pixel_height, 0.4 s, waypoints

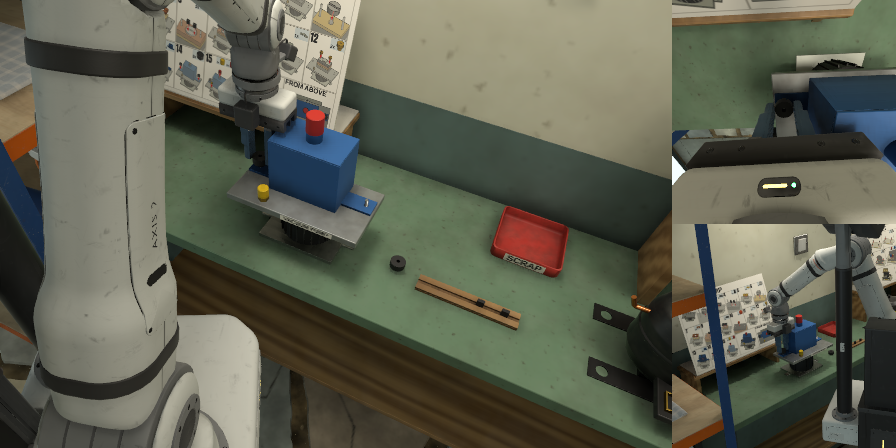R -88 516 643, 0 100 0, 93 0 -38, 27. Base. Camera 648, 5 72 69, 100 -8 0

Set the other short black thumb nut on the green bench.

R259152131500500500512 B500500500
